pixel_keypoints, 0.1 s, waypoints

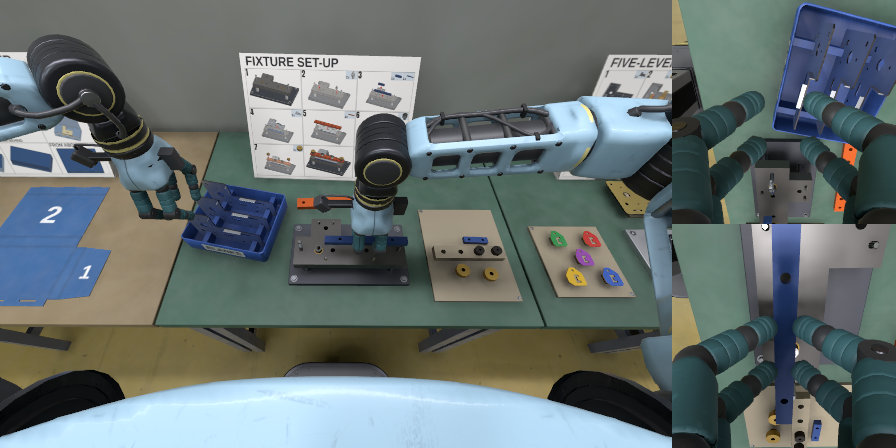R 58 28 519, 1 52 85, 1 -85 52, 9, tips 18 -12 131, 19 14 130, -19 13 131, -19 -12 130. L -270 -35 473, 0 53 85, 0 -85 53, 25, tips 19 21 131, 19 -21 131, -19 -21 131, -19 20 131. Base. Head 0 58. Camera 585, 0 -53 -85

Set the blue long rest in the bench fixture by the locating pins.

R518488530514544529514530519t500514494i500480490m500479489r500519490 L303392500349455497342483503t500500500i500500500m500500500r500501500 B500500500 E501500
